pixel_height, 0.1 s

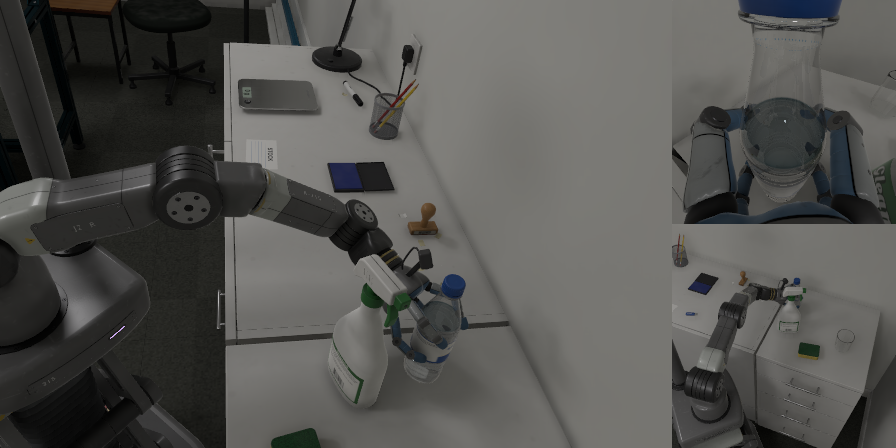R 238 625 455, 64 33 -69, -69 64 -33, 66, tips 0 -39 121, 30 0 121, 0 41 122, -49 0 124. Camera 723, 8 66 74, 99 -12 0

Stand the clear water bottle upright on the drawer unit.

R440339095500500501485t500521495i466504483m497456480r546505484
